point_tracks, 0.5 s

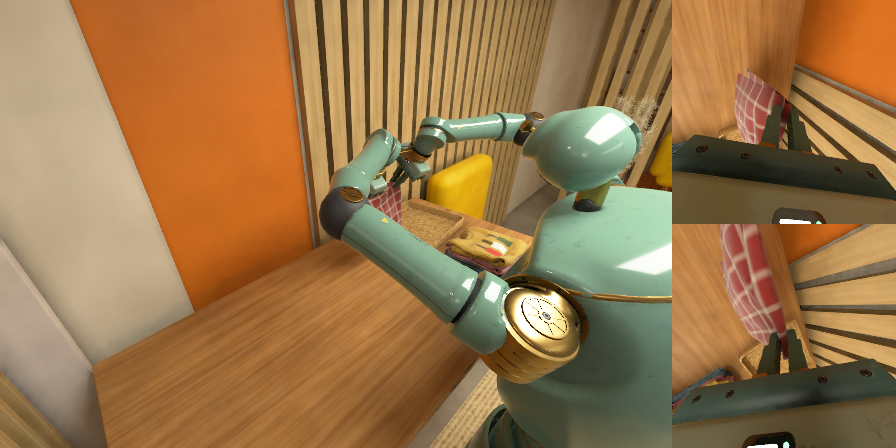R 192 -135 1002, -33 53 78, -50 -80 33, 11. L 66 -83 933, -22 48 85, -50 -80 33, 11. Base. Camera 1477, -6 -87 -50
0: (414.3, 155.1, 0.908)
1: (397.2, 184.8, 0.997)
2: (391.8, 177.4, 1.007)
10: (369.3, 170.1, 0.831)
11: (354.2, 191.2, 0.938)
12: (359.6, 199.2, 0.927)
base: (0.000, 0.000, 0.000)

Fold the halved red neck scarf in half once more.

0: (421.6, 158.0, 0.881)
1: (407.5, 187.3, 0.976)
2: (404.3, 180.8, 0.988)
10: (366.3, 168.3, 0.841)
11: (359.5, 189.9, 0.952)
12: (362.4, 197.0, 0.939)
